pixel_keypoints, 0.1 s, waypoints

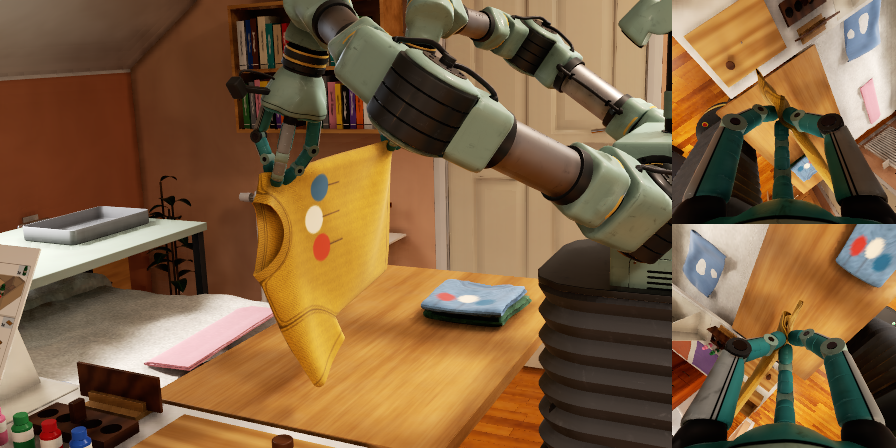R 99 -151 1453, -26 89 37, 84 40 -38, 6, tips 0 -7 145, 10 8 147, -10 8 147. L -83 -72 1131, -26 89 36, -84 -40 38, 7, tips 0 7 145, 11 -9 147, -10 -9 147. Base. Camera 558, -5 -98 -21

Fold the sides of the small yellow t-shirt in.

R570279505546371504556377506t500506497i501497500m500498500 L458301506432418505444425507t500494497i499503500m500504500 B500500501
